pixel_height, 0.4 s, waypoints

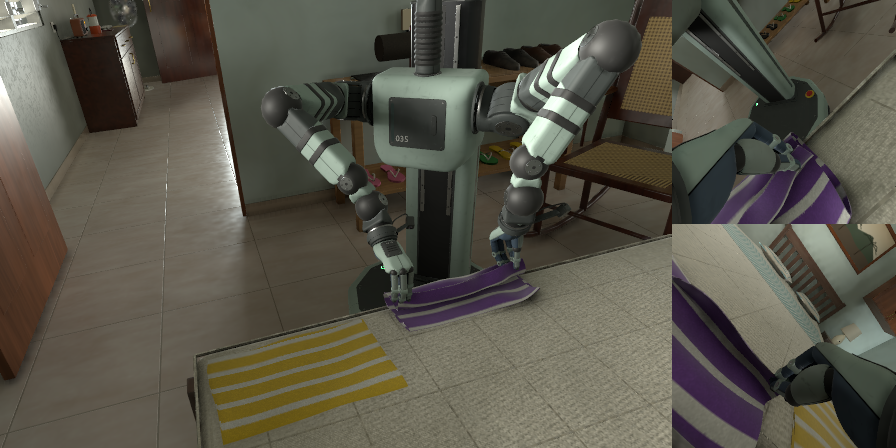R 102 588 782, 8 97 -23, 29 -24 -93, 0, tips 13 37 103, 18 42 106, 3 41 107, -11 39 102. L 357 589 881, 20 96 -18, 25 -23 -94, 0, tips 13 -33 106, 18 -44 106, 3 -42 106, -11 -39 102. Camera 636, -3 47 88, 100 7 0

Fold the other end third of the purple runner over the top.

R406301040499500500500t506534477i497475485m502485491r500501500 L519269041498500499501t506453471i497527485m502515491r500501499
